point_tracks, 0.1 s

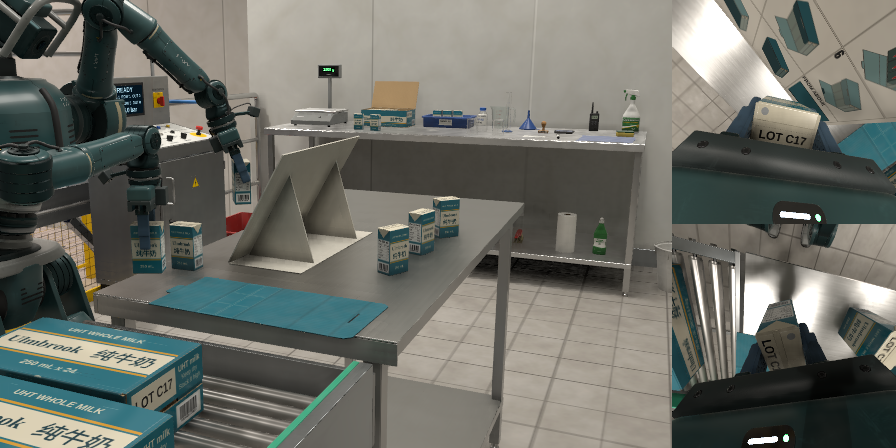R -391 35 1489, 0 97 22, -3 -22 97, 40. L -226 -120 1753, 33 90 30, 24 22 -94, 63. Base. Camera 471, 0 -97 -23
0: (143.5, 182.7, 1.462)
1: (143.6, 243.3, 1.460)
2: (150.2, 236.2, 1.518)
10: (224.0, 128.3, 1.717)
11: (244.6, 176.9, 1.714)
12: (240.6, 171.5, 1.792)
base: (0.000, 0.000, 0.000)

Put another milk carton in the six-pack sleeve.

0: (142.7, 174.3, 1.452)
1: (142.1, 235.2, 1.451)
2: (150.1, 228.8, 1.506)
10: (223.7, 128.0, 1.717)
11: (244.3, 176.4, 1.716)
12: (240.5, 171.3, 1.790)
